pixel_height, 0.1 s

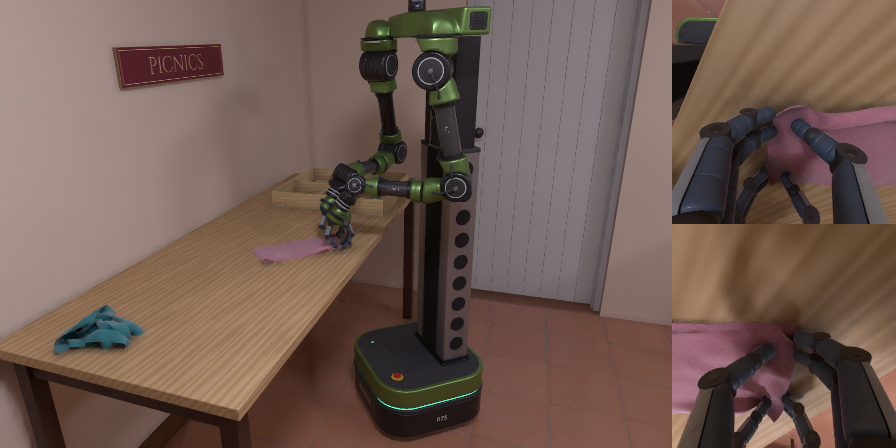R -31 709 1839, 6 99 -9, 92 -2 38, 19, tips 0 -18 145, 12 19 146, -12 16 147. L -11 708 1734, -1 99 11, -97 2 -24, 15, tips 0 17 145, 12 -18 147, -12 -14 147. Base. Camera 726, -1 34 94, 100 3 0

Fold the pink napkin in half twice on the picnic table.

R332234014500500500493t500504500i500497501m500495500 L338244015500500500491t500496500i500506500m500506500 B500500500
